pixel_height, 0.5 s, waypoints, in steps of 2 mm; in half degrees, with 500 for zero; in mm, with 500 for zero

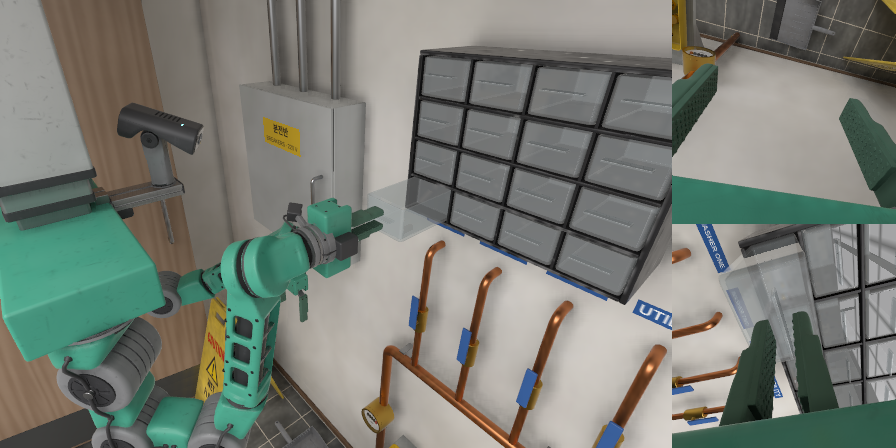R 77 309 598, 77 0 64, 0 -100 0, 16. L -131 781 914, 0 100 0, -64 0 77, 104. Camera 1755, 0 48 88, 100 0 0

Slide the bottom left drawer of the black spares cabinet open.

R365224722500500500540 L292306487
